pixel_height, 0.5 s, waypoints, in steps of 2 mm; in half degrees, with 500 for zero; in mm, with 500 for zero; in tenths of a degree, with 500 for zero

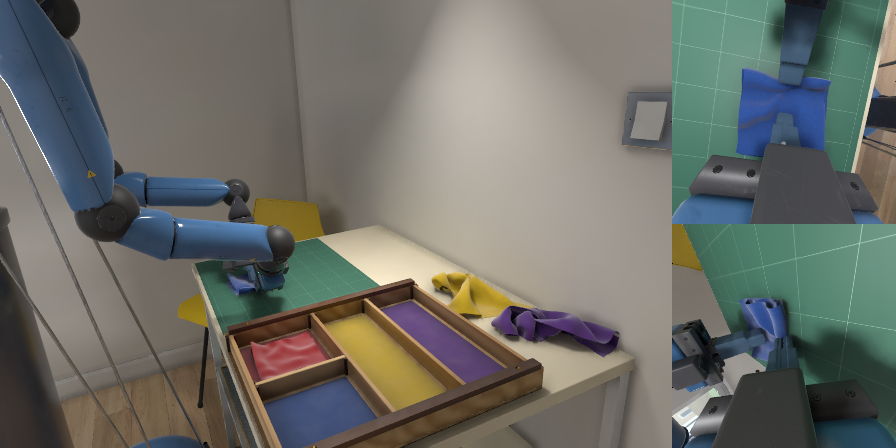R -214 472 1017, -32 70 64, 32 72 -62, 1. L -245 474 1080, 17 91 -37, -92 0 -40, 0. Base. Camera 1286, -2 31 95, 100 7 0

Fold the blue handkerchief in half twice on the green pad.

R262285407483499492499 L253276405500500500500 B500500500
